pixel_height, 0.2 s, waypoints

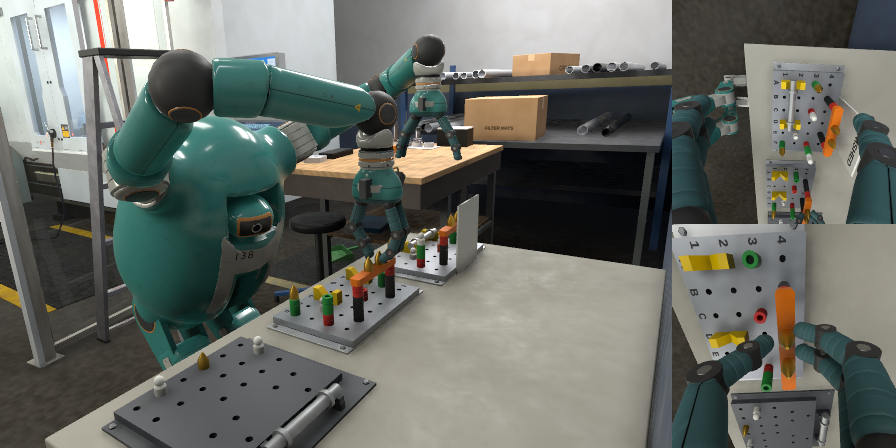R 61 279 796, -1 100 -2, 82 -1 -57, 18, tips 0 -18 146, 12 17 147, -12 18 147. L 217 164 1176, 0 100 0, 82 0 -58, 126, tips 0 75 145, 12 -74 147, -12 -74 147. Base. Camera 390, -1 27 96, 100 4 0

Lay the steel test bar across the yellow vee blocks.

R375242132500500500499t500500500i500500500m500500500 L427152226 B500500500
